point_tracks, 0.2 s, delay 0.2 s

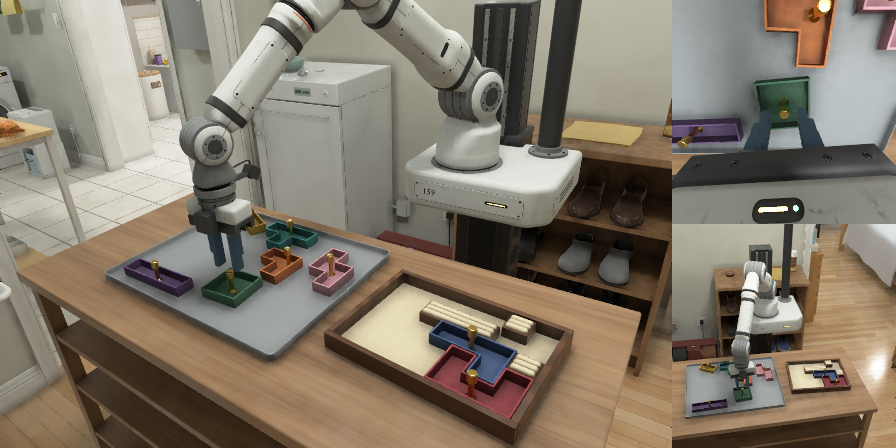R -194 67 888, 6 89 45, 85 18 -48, 32. Base. Camera 1378, -6 -89 -45
0: (216.4, 199.6, 0.834)
1: (217.0, 257.0, 0.901)
2: (238.7, 263.4, 0.875)
base: (0.000, 0.000, 0.000)

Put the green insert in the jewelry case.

0: (217.9, 212.9, 0.844)
1: (218.8, 268.5, 0.911)
2: (240.4, 275.0, 0.886)
